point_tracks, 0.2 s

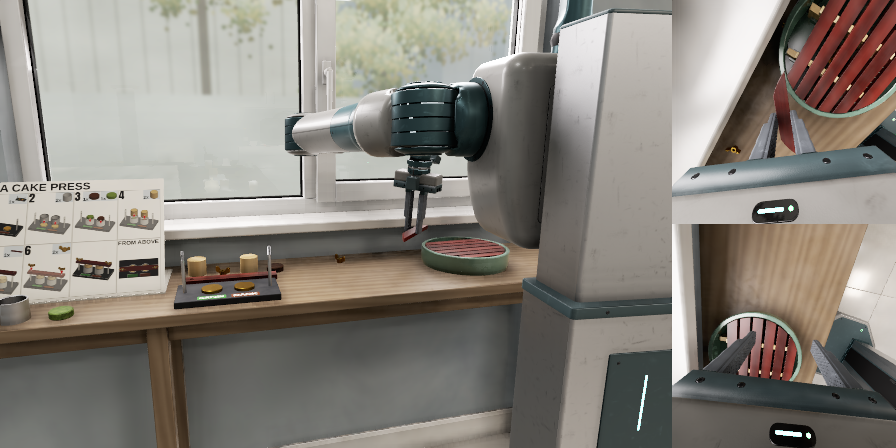R 489 -7 1300, 0 98 21, 30 20 -93, 103. L 226 12 1331, -4 95 31, 82 21 -53, 24. Base. Camera 401, 0 -98 -21
0: (509.5, 178.6, 1.274)
1: (492.5, 216.4, 1.357)
2: (520.5, 224.9, 1.243)
10: (416.2, 187.1, 1.294)
11: (419.2, 228.6, 1.319)
12: (405.5, 225.5, 1.342)
base: (0.000, 0.000, 0.000)

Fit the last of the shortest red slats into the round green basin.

0: (524.0, 165.7, 1.303)
1: (504.5, 203.0, 1.395)
2: (537.6, 211.3, 1.262)
10: (438.5, 185.7, 1.330)
11: (435.8, 225.0, 1.365)
12: (430.8, 222.9, 1.380)
base: (0.000, 0.000, -0.001)
